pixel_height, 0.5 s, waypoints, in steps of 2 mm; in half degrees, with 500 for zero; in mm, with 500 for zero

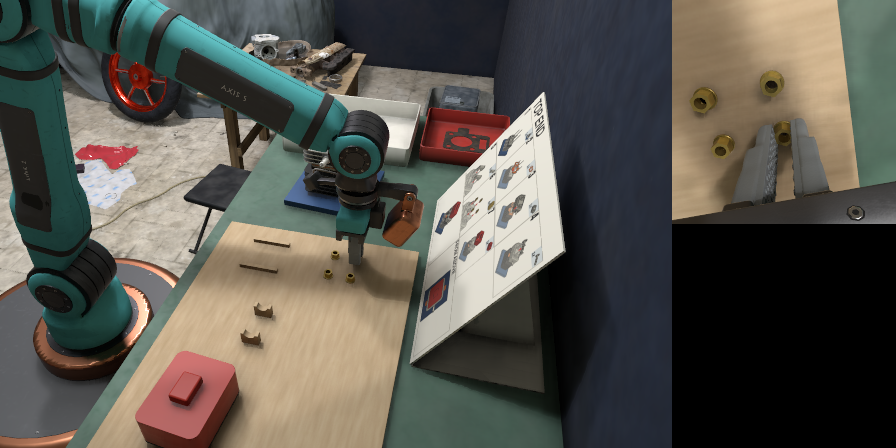R 36 635 694, 0 100 0, 25 0 97, 12. Camera 1442, 0 63 77, 100 0 0

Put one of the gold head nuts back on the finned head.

R356210443500424500494
